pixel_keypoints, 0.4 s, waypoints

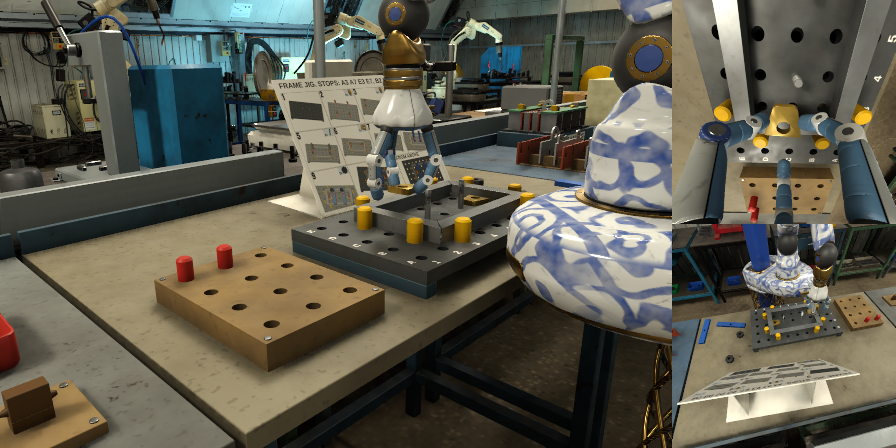R 104 -63 844, 2 96 29, 28 27 -92, 58, tips 0 -27 147, 21 14 146, -50 29 147. Base. Camera 298, -2 -96 -29

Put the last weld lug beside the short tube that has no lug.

R573340494563448485581461502t500505498i495492497m500500500 B500500500
